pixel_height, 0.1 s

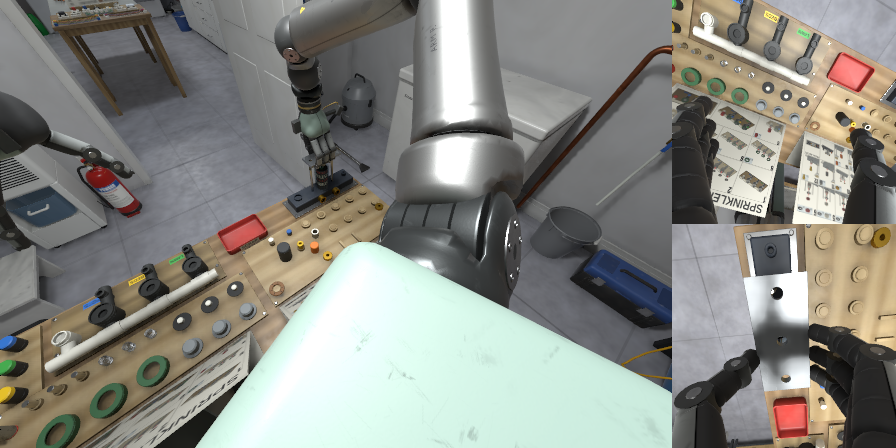R -57 455 617, 6 100 1, 60 -2 -80, 45, tips 0 -32 145, 23 30 146, 0 31 147, -23 30 146. L -387 259 250, 0 100 0, 54 0 84, 126, tips 0 76 145, 23 -74 147, 0 -74 147, -23 -74 147. Camera 622, 0 79 62, 100 0 0

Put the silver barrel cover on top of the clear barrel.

R314156157501500500485t500517496i500491498m500491499r500493499 L070197363500500500500
